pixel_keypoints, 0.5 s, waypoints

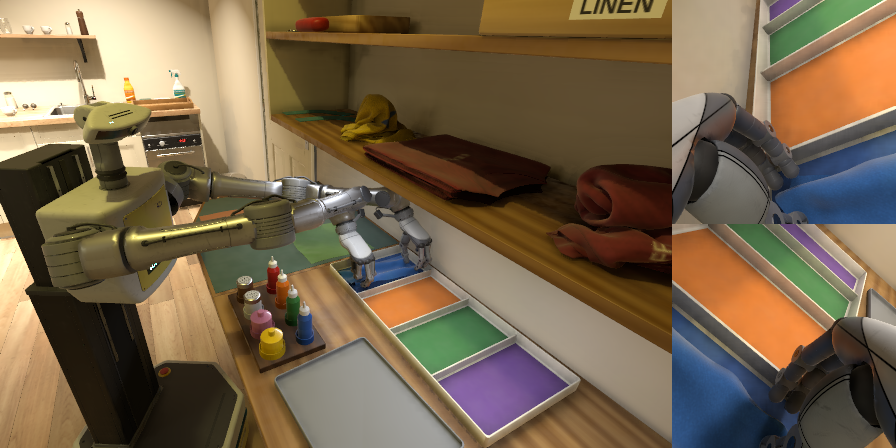R 77 165 1123, -2 89 46, 56 39 -73, 28, tips 15 29 134, 25 73 136, 7 72 135, -11 43 71. L 251 127 1206, -2 89 46, -69 -34 63, 28, tips 15 -29 134, 25 -73 135, 6 -73 136, -11 -44 71. Base. Camera 699, 2 -89 -46

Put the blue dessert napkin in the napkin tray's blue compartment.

R526534504520578500528588507t500500500i500500500m500500500r500500499 L579512503570557500580564505t499500500i500500500m500501499r500500499 B500500500
